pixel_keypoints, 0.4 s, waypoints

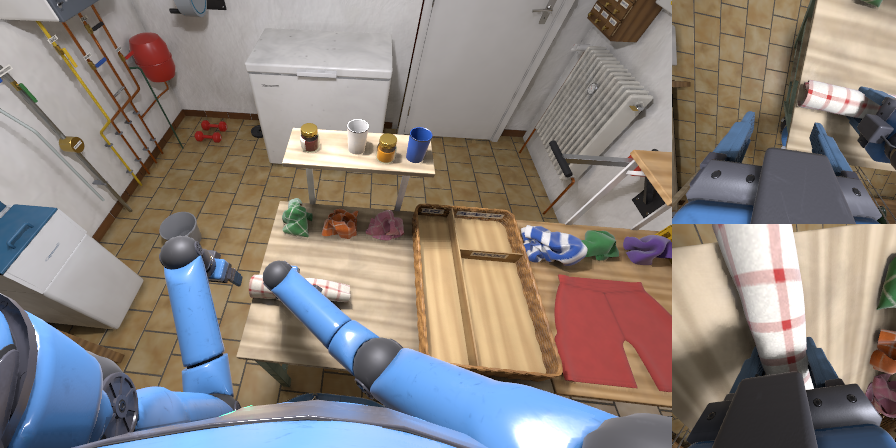R -133 200 918, 3 33 94, 10 -94 33, 57. L -313 152 808, 3 40 91, 99 8 -6, 80. Base. Head 6 54. Camera 918, 0 -58 -81

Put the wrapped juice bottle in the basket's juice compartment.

R460570456463602456469570459 L368563499 B500500500
